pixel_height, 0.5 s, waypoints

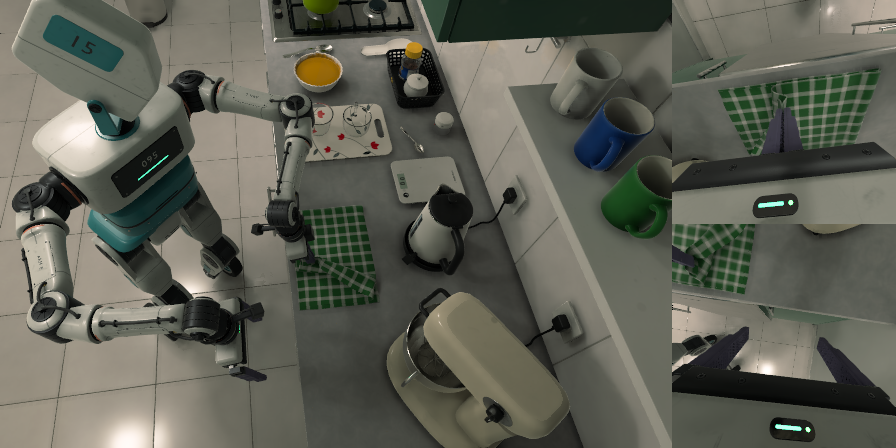R -123 1081 291, 31 95 5, 15 0 -99, 128. L -10 1174 570, 26 97 4, -15 0 99, 3. Camera 1237, 5 86 50, 100 -5 0

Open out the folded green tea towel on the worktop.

R257346156500500500500 L310246045501500500537
